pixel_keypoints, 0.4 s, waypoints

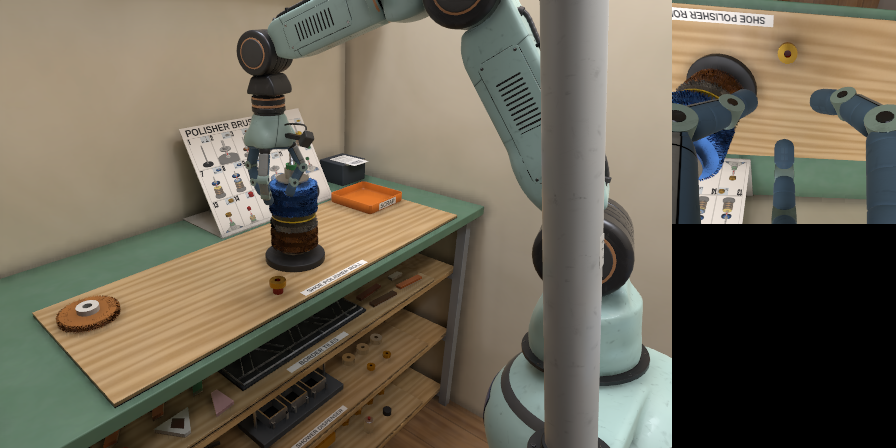R -120 -62 920, 0 92 40, -93 15 -33, 47, tips 0 -32 146, 27 16 147, -27 16 146. Base. Camera 535, 0 -92 -40

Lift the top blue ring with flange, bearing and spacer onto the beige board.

R441293538463386524426386549t500500500i501500500m500500500 B500500500
